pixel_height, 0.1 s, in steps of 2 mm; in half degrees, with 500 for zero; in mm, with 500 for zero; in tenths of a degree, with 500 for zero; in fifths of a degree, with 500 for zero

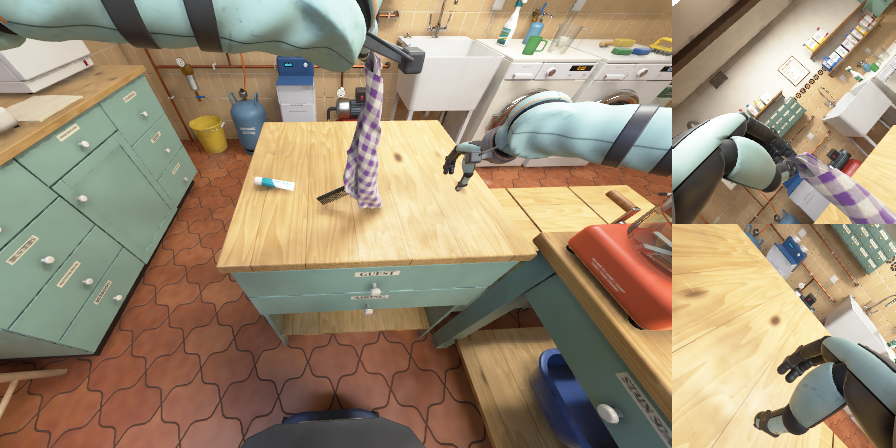R 280 329 422, -1 100 2, -8 -2 100, 46, tips 12 10 105, 18 69 105, 3 69 105. L 46 95 424, 14 76 63, -17 64 -75, 0, tips 12 -40 102, 19 -49 105, 3 -50 104. Base. Head -3 34. Camera 1246, 1 76 65, 100 -1 0

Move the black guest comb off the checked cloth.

R443180458508491501502t500499500i500501500m500501500 L364054576500500500501t503486493i498514494m501505498 B500500500 E500501
